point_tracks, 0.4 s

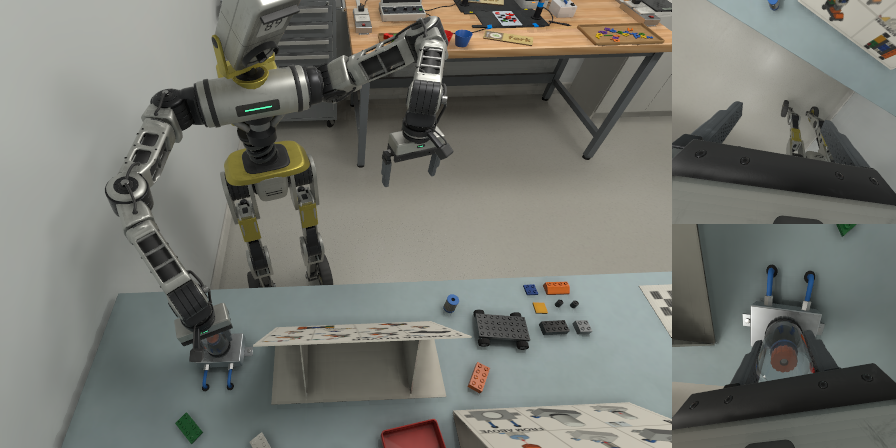R -294 285 903, 1 64 77, -92 31 -24, 55. L 175 -116 887, 1 63 77, -95 24 -18, 110. Base. Camera 958, -1 -63 -77
0: (200.0, 318.5, 0.811)
1: (229.5, 334.2, 0.912)
2: (198.7, 345.9, 0.894)
10: (416.2, 133.3, 0.794)
11: (382.8, 180.3, 0.875)
12: (432.8, 168.7, 0.899)
base: (0.000, 0.000, 0.000)

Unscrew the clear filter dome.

0: (199.7, 317.5, 0.811)
1: (234.5, 336.6, 0.908)
2: (193.3, 341.5, 0.900)
10: (415.9, 132.8, 0.794)
11: (382.7, 179.9, 0.875)
12: (432.6, 168.3, 0.899)
